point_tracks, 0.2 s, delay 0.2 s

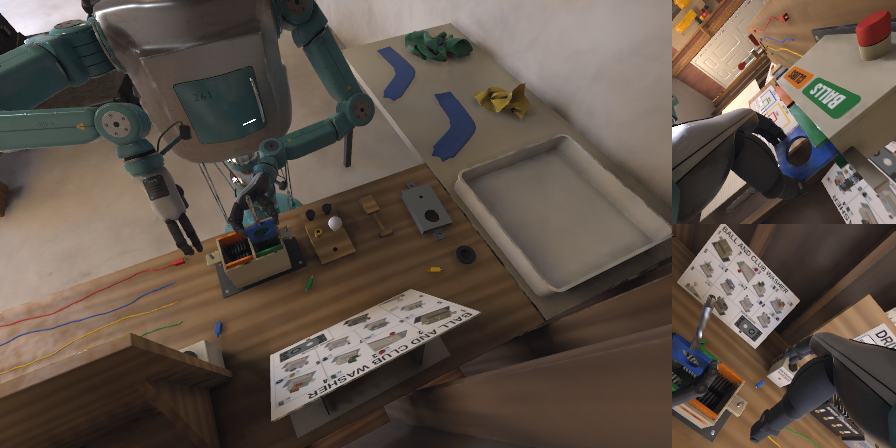R -310 4 660, 0 52 86, 40 79 -47, 96, tips 15 -12 123, 24 105 124, 6 106 125. L -190 6 779, 41 80 -44, 91 -35 22, 64, tips 15 -7 124, 21 -86 126, 4 -87 125. Base. Camera 863, 0 -51 -86
0: (161.1, 190.5, 0.557)
1: (183.4, 204.0, 0.688)
2: (192.9, 247.6, 0.633)
3: (0.015, -0.012, 0.123)
4: (0.024, 0.105, 0.124)
5: (0.006, 0.106, 0.125)
10: (244.8, 189.0, 0.831)
11: (274.7, 219.4, 0.788)
12: (242.0, 231.3, 0.769)
13: (0.015, -0.007, 0.124)
14: (0.021, -0.086, 0.126)
15: (0.004, -0.087, 0.125)
base: (0.000, 0.000, 0.000)

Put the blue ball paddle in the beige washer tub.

4: (0.024, 0.105, 0.125)
10: (245.6, 191.4, 0.840)
11: (272.5, 222.6, 0.795)
12: (245.7, 232.4, 0.780)
13: (0.017, -0.044, 0.117)
14: (0.020, -0.062, 0.123)
15: (0.005, -0.073, 0.123)
